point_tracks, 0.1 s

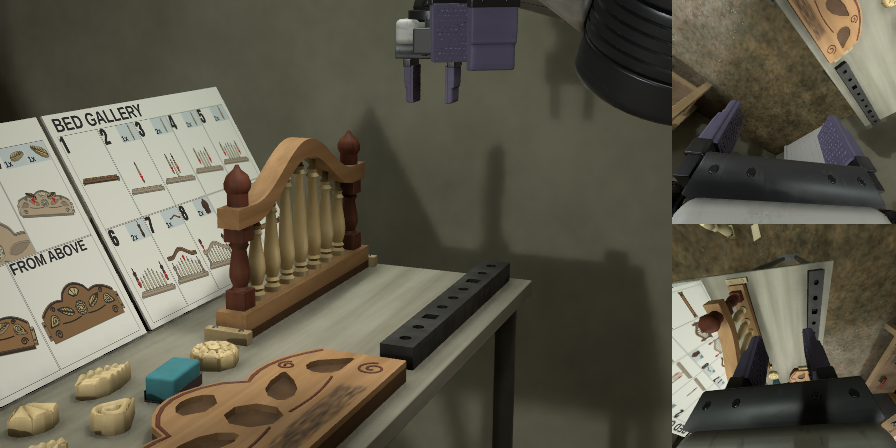R 136 -184 1478, 1 98 22, 94 7 -34, 44. L 116 -148 898, 1 98 22, -19 -22 96, 94. Base. Camera 419, -1 -98 -22
0: (432.4, 6.0, 1.452)
1: (409.6, 92.1, 1.489)
2: (453.7, 93.2, 1.467)
10: (472.4, -94.6, 0.872)
11: (449.8, 47.3, 0.953)
12: (491.7, 55.0, 0.844)
base: (0.000, 0.000, 0.000)

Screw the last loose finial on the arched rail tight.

done
